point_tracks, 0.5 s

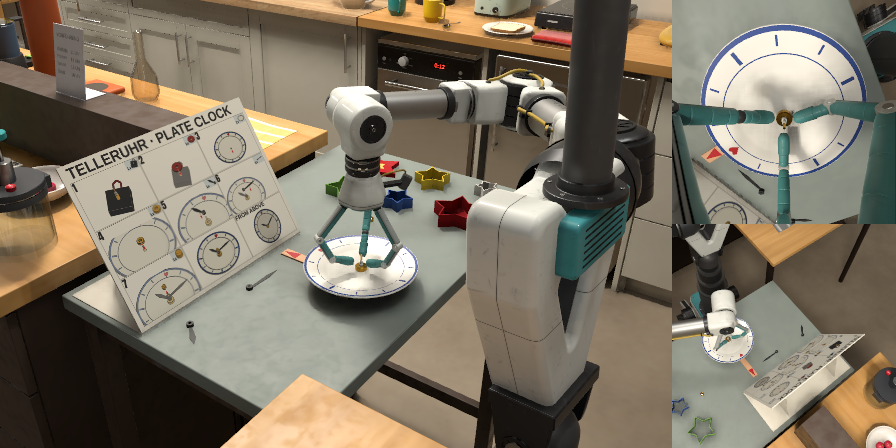R 46 87 1276, 0 87 49, -19 48 -85, 27, tips 0 -20 167, 17 10 167, -17 10 167. Camera 728, -1 -87 -49
0: (360.8, 212.9, 1.217)
1: (361.8, 263.6, 1.296)
2: (357.8, 277.3, 1.256)
3: (0.000, -0.020, 0.167)
4: (0.017, 0.010, 0.167)
5: (-0.017, 0.010, 0.167)

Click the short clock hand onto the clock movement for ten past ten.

0: (320.5, 202.2, 1.175)
1: (317.2, 255.8, 1.252)
2: (326.3, 268.9, 1.214)
